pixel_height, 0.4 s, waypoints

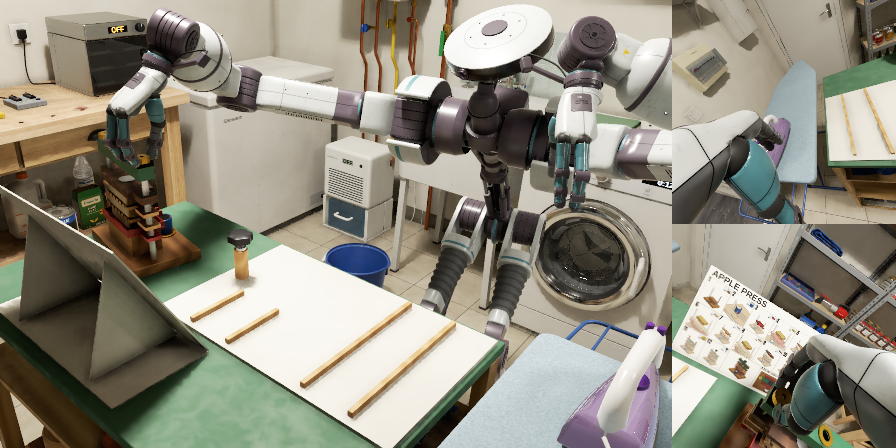R -384 418 1154, 1 100 0, -69 1 -72, 22, tips 21 37 153, 33 80 155, 9 79 154. L 412 398 997, 0 100 0, 18 0 98, 119, tips 21 14 152, 30 -130 154, 6 -130 154. Camera 684, 1 44 90, 100 -3 0

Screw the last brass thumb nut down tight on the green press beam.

R141153266501589501485t501507498i500496499m499496499 L559183285
